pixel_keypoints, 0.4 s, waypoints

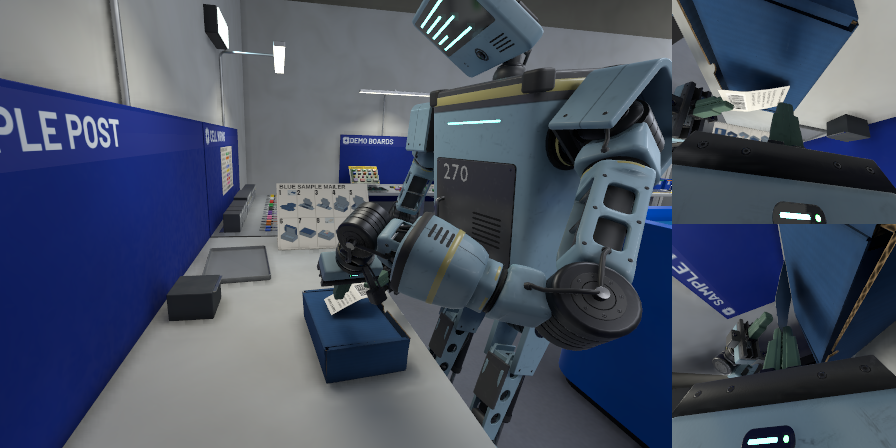R 82 149 783, -67 30 -68, 13 95 29, 0. L 7 144 685, -19 65 74, -96 4 -29, 0. Base. Camera 460, 3 -97 -25

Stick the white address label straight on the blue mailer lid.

R559576508531601509533616512 L509559584492604573503603575 B500500500
